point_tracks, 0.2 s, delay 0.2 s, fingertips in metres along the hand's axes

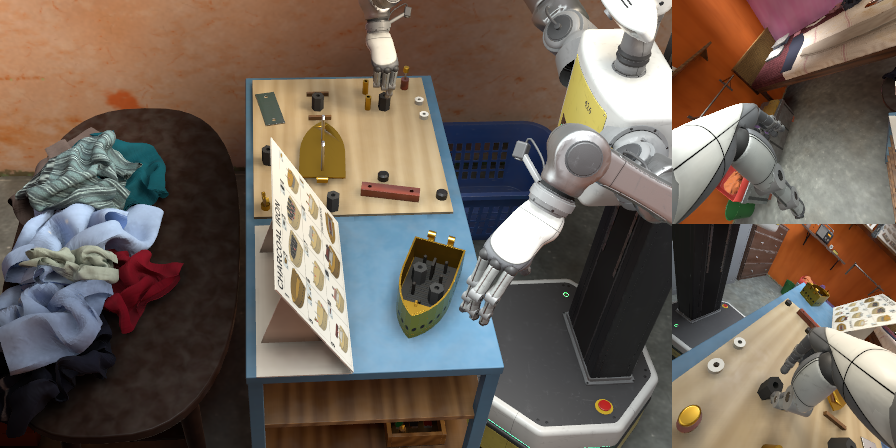R 130 -355 2301, -3 71 71, 18 70 -69, 18, tips 15 27 134, 17 75 135, 6 47 80, -11 44 71. L 238 92 1303, -3 71 71, 72 -48 51, 104, tips 9 10 133, 25 -112 135, 7 -113 135, -11 -113 131. Base. Camera 1446, 3 -71 -71
0: (388.1, 48.7, 2.216)
1: (383.0, 83.2, 2.314)
2: (386.1, 91.8, 2.288)
3 thumb: (0.015, 0.027, 0.134)
4 index: (0.017, 0.075, 0.135)
5 middle: (0.006, 0.047, 0.080)
6 ring: (-0.011, 0.044, 0.071)
10: (509.4, 228.1, 1.218)
11: (521.0, 264.0, 1.334)
12: (468.9, 306.9, 1.271)
13 thumb: (0.009, 0.010, 0.133)
14 index: (0.025, -0.112, 0.135)
15 middle: (0.007, -0.113, 0.135)
16 ring: (-0.011, -0.113, 0.131)
base: (0.000, 0.000, 0.000)

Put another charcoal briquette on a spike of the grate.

0: (386.7, 56.2, 2.231)
1: (381.8, 89.8, 2.330)
2: (384.9, 99.1, 2.302)
3 thumb: (0.015, 0.024, 0.134)
4 index: (0.017, 0.076, 0.135)
5 middle: (0.007, 0.047, 0.080)
10: (509.4, 228.1, 1.218)
11: (521.0, 264.0, 1.334)
12: (468.9, 306.8, 1.271)
